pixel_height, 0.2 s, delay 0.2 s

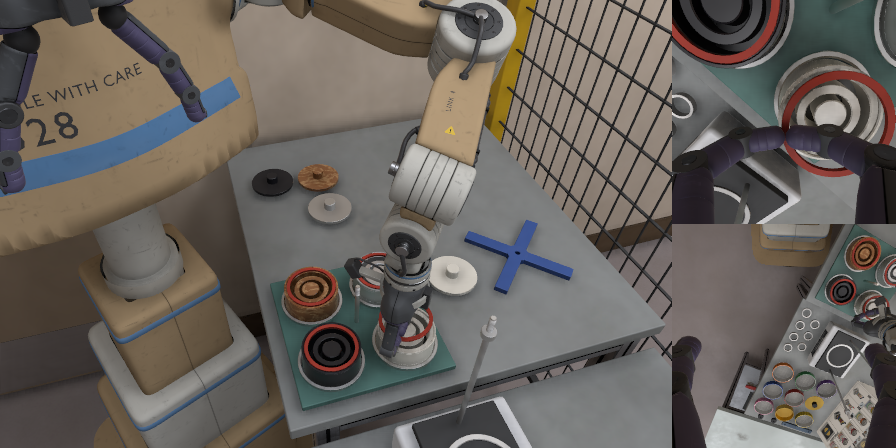R -179 230 342, 0 100 0, 78 0 63, 126, tips 0 -74 146, 0 74 147. L 87 663 445, -1 100 0, 43 0 90, 0, tips 0 10 130, 0 -7 130. Base. Camera 740, -1 69 72, 100 1 0

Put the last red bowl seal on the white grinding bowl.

R109136511500500500500 L396341072500500500499t500498498i500502499 B500500500
